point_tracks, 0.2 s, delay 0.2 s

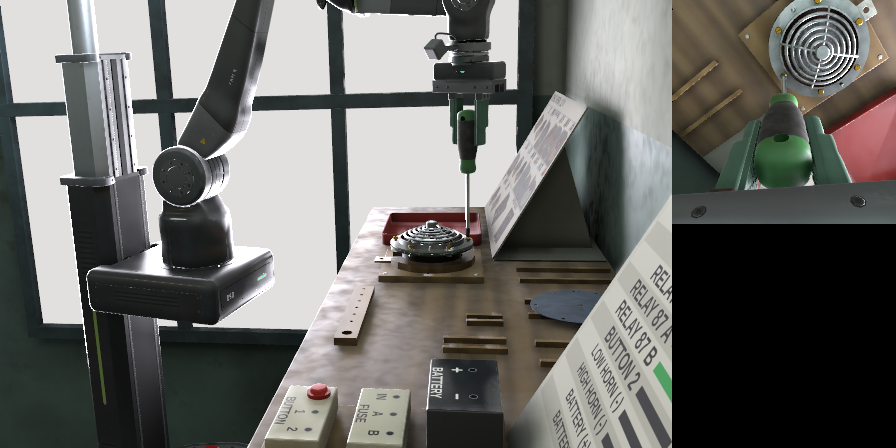R 218 -143 1231, 4 97 23, -76 -12 64, 31. Base. Camera 378, -4 -97 -23
0: (467.8, 61.6, 1.204)
1: (481.5, 136.9, 1.215)
2: (454.3, 135.5, 1.248)
base: (0.000, 0.000, 0.000)

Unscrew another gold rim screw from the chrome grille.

0: (466.7, 63.9, 1.205)
1: (479.3, 137.9, 1.232)
2: (454.0, 138.9, 1.233)
